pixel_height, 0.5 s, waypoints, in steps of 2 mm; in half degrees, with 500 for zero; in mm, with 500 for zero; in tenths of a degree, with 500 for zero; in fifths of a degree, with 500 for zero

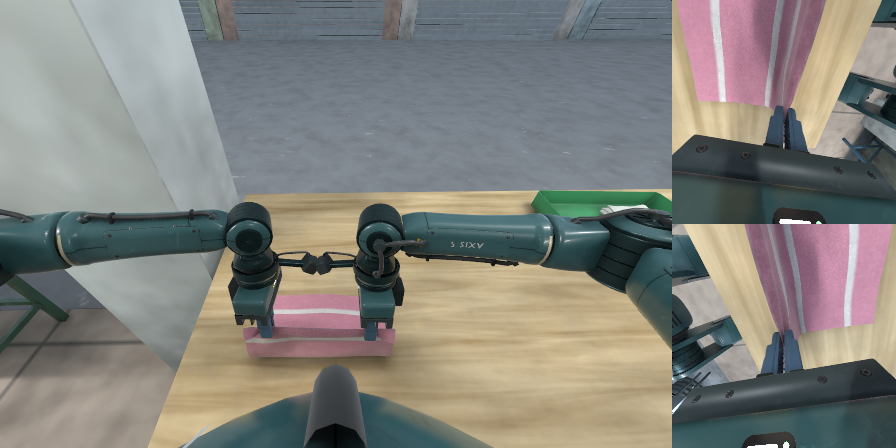R 61 461 227, 0 98 -22, 2 22 98, 4. L -124 462 232, -1 98 -21, -3 -21 -98, 4. Base. Head 0 42. Camera 1381, 0 67 74, 100 0 0

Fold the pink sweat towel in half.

R367315454488500500496 L271313453488500501496 B500500500
